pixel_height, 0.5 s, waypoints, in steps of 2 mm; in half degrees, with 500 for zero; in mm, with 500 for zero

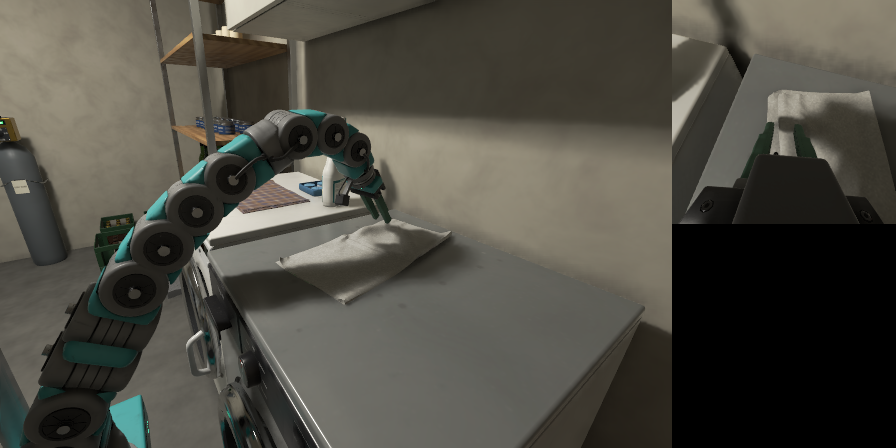R 123 271 752, 43 81 40, 69 0 -72, 29. Camera 1155, 1 37 93, 100 -2 0

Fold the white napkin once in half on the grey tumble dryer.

R380221434500499500500
